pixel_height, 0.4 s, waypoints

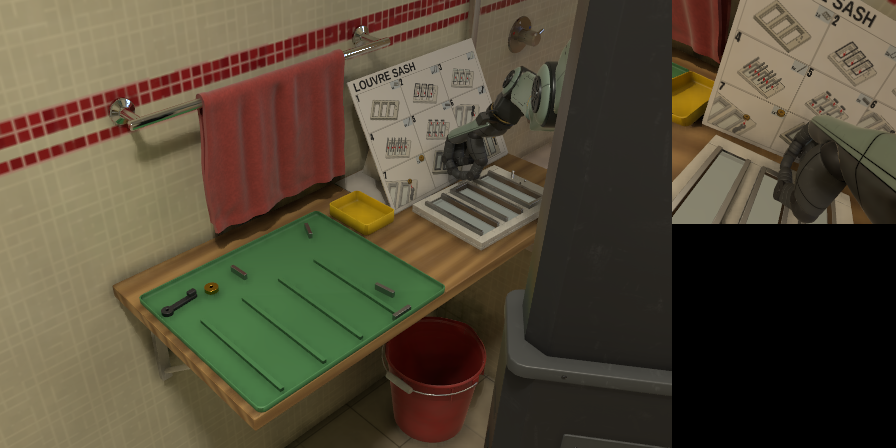R 280 790 1380, -6 98 -20, -56 14 82, 0, tips 23 49 127, 26 64 130, 8 54 76, -14 51 68. Base. Camera 832, 0 55 84, 100 0 0

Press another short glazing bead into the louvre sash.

R458176063502510500500t500493501i499507501m500498514r500497511 B500500500
